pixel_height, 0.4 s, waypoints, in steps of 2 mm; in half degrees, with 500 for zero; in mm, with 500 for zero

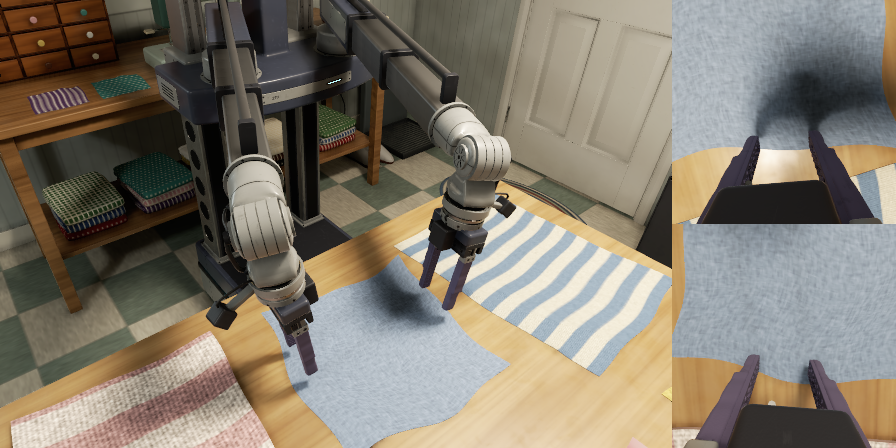R -47 580 476, 14 99 9, 50 0 -86, 48. L 168 580 600, -15 99 -8, -51 -1 86, 48. Camera 1417, 0 60 80, 100 -1 0

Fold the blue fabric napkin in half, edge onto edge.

R299361407 L434300407
